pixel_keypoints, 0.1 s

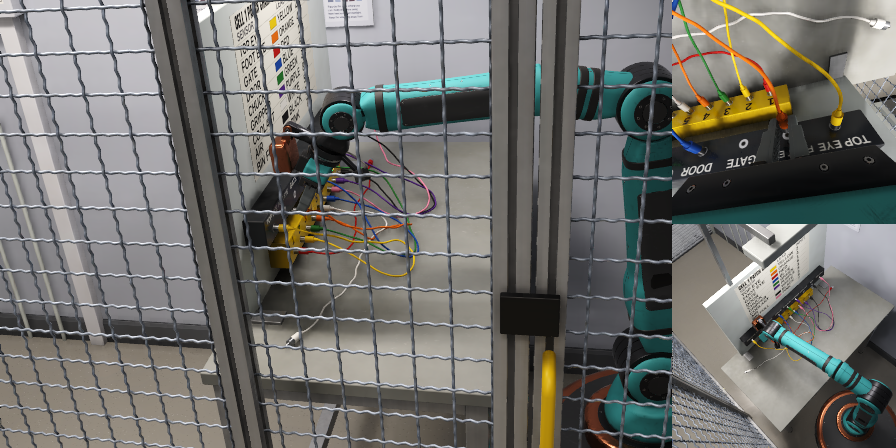R -66 -36 1628, -36 77 53, -23 47 -85, 13. Camera 901, -9 -88 -47

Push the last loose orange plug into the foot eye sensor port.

R487401501468469498466475505
